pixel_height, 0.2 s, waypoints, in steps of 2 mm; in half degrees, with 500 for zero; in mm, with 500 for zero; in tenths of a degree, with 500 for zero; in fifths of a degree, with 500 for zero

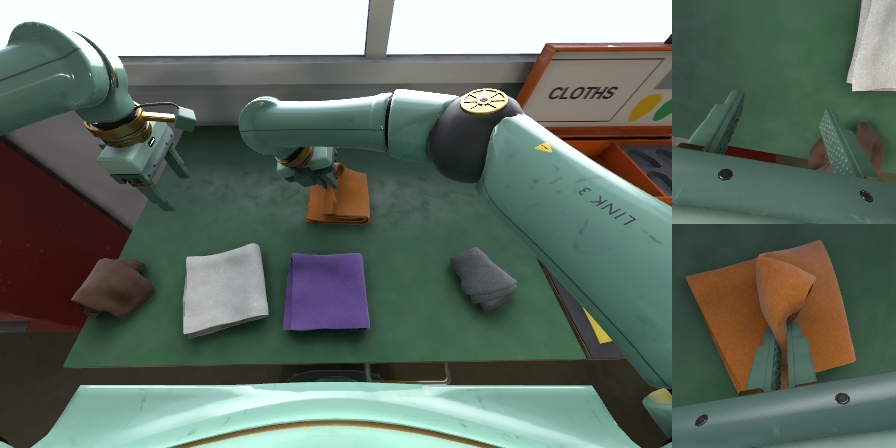R -14 419 380, 44 87 21, 90 -43 -12, 8. L -303 348 303, -1 100 0, 0 0 -100, 70. Base. Head 0 57. Camera 1279, 0 84 54, 100 0 0

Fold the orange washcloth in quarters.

R326186423498500499497 L174187466 E501500
